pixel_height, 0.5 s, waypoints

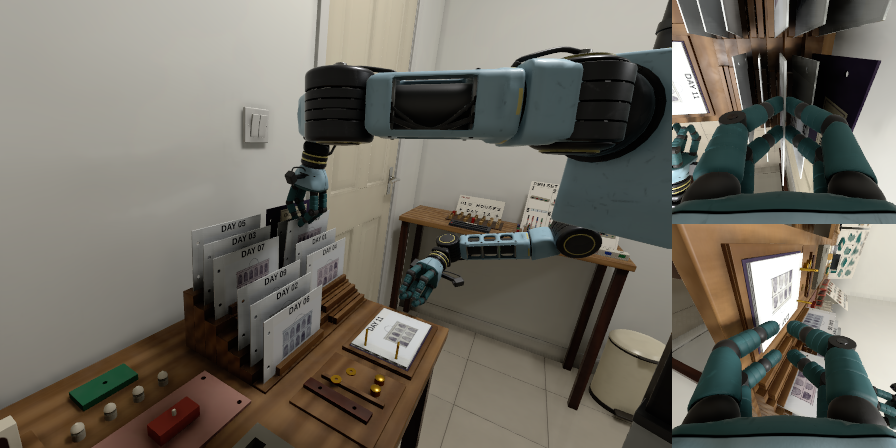R 222 393 739, -62 39 -69, -18 -92 -36, 7, tips 18 -12 131, 19 11 130, -19 11 130, -19 -11 130. L -61 219 763, -12 99 7, -85 -14 50, 0, tips 18 6 130, 19 -6 131, -19 -6 130, -19 5 130. Base. Camera 454, 2 28 96, 100 -8 0

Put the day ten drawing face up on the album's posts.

R416266139497490554517t500493500i500509501m500508500r500491500 L307183322493500488500t500470479i500542461m500540463r500459463 B500500500
